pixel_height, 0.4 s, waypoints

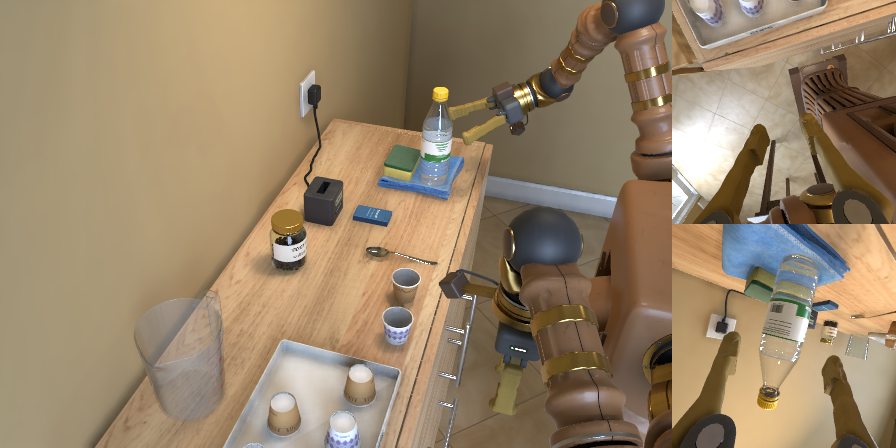R 268 640 1207, -91 40 -11, 11 -1 -99, 100. L 202 595 485, 0 100 0, 32 0 95, 39. Camera 789, 0 60 80, 100 0 0

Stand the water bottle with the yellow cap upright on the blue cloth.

R495101195501500490500 L506383194
